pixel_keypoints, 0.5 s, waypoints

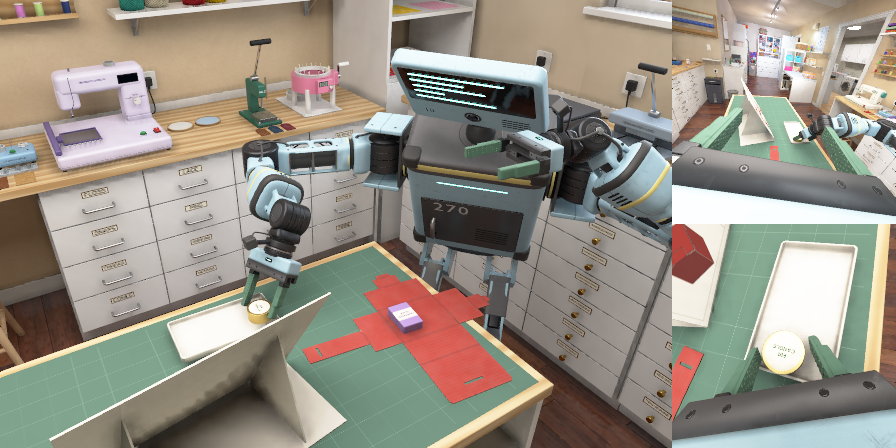R -168 182 1190, -32 95 0, -82 -28 50, 67. L 277 -114 993, -96 22 -20, -27 -42 86, 110. Base. Camera 798, -1 -86 -51

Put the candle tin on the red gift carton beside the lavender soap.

R441544500435630504412614496 L706388500 B500500500
